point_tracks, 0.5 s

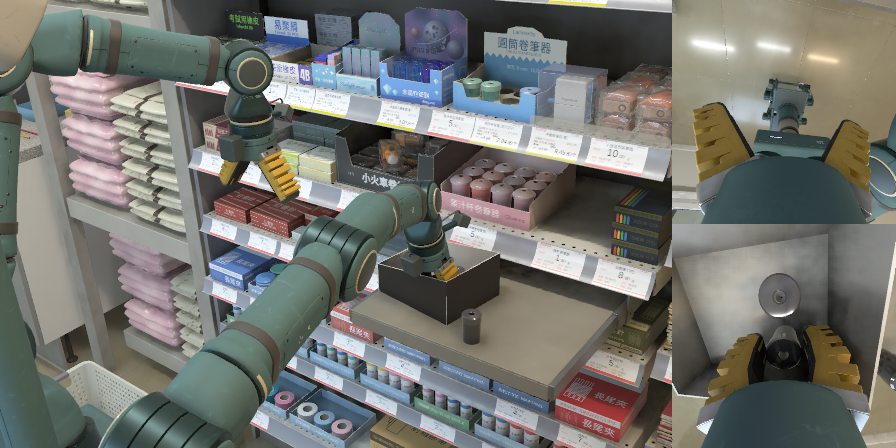R 186 115 1464, 25 79 57, 67 28 -68, 42. L -118 -50 1231, 7 90 44, 77 23 -60, 87. Camera 796, -7 -90 -44
0: (424.1, 234.6, 1.396)
1: (423.4, 279.6, 1.485)
2: (448.8, 290.9, 1.443)
10: (249.8, 116.8, 1.179)
11: (283.8, 198.0, 1.199)
12: (235.0, 183.7, 1.264)

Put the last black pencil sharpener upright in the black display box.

0: (423.8, 216.3, 1.380)
1: (423.3, 263.0, 1.469)
2: (448.6, 273.6, 1.428)
10: (249.9, 116.8, 1.179)
11: (283.9, 198.0, 1.199)
12: (235.0, 183.7, 1.264)
